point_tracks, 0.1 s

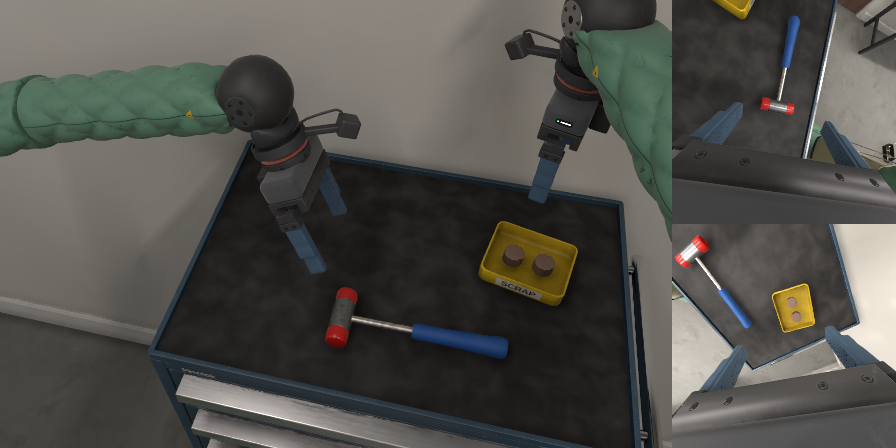R 276 -78 793, 0 65 76, 49 -66 56, 110. L -12 12 821, 38 77 51, -22 61 -76, 110. Camera 817, 0 -64 -77
0: (580.9, 84.0, 0.702)
1: (536.9, 193.8, 0.757)
2: (567.3, 131.6, 0.830)
10: (287.2, 157.0, 0.760)
11: (313.6, 265.2, 0.771)
12: (336.9, 203.3, 0.870)

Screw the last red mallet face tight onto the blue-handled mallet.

0: (580.7, 84.0, 0.702)
1: (536.8, 193.8, 0.757)
2: (567.2, 131.5, 0.830)
10: (280.3, 146.1, 0.750)
11: (306.8, 256.0, 0.762)
12: (331.4, 194.5, 0.860)
